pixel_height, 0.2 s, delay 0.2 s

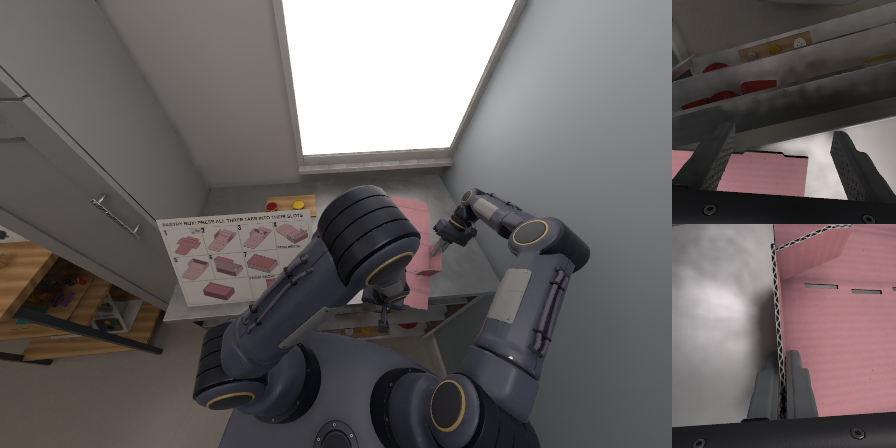R 361 706 420, -41 84 -37, -91 -34 24, 3. L 132 722 246, 2 99 14, -97 -2 26, 74. Base. Head 12 52. Camera 740, 0 79 62, 100 0 0

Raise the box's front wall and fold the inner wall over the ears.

R435252033500500500497 L377302019500500499529 B500500500
